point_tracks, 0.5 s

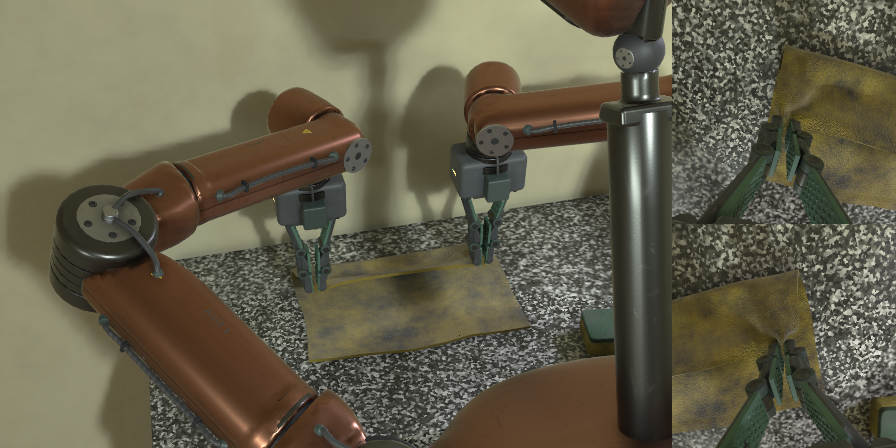R 217 39 1447, 4 78 63, 98 -15 13, 4. L -32 77 1415, 3 78 62, 98 -15 13, 6. Camera 929, -5 -82 -56
0: (485.3, 184.4, 1.371)
1: (472.8, 250.3, 1.445)
2: (488.5, 247.7, 1.448)
10: (308.8, 210.9, 1.340)
11: (321.9, 274.5, 1.416)
12: (304.2, 277.2, 1.413)

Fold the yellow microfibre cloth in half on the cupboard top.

0: (496.7, 207.7, 1.336)
1: (484.2, 275.4, 1.407)
2: (500.1, 272.8, 1.410)
10: (315.0, 235.7, 1.304)
11: (328.0, 300.9, 1.379)
12: (311.0, 303.7, 1.375)
